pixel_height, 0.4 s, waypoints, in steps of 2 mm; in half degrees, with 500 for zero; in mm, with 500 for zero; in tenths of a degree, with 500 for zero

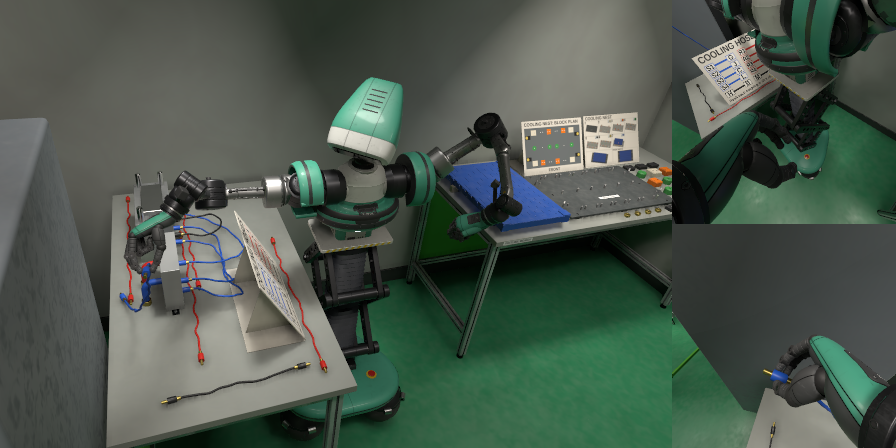R -389 782 920, 9 81 -58, -97 -5 -23, 13, tips 16 34 124, 23 62 125, 6 62 125, -10 43 56, -22 42 51. L 500 950 1386, 8 92 39, 100 -9 -1, 29, tips 15 -25 124, 24 -69 125, 7 -68 125, -10 -40 66, -21 -39 60. Base. Camera 2093, 4 56 83, 100 -8 0

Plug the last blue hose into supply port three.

R155234701495505499487t502516495i499493498m500492497r500500500l501499501 L461234571500500500501t500500500i500500500m500499500r500500500l500499499 B500500500
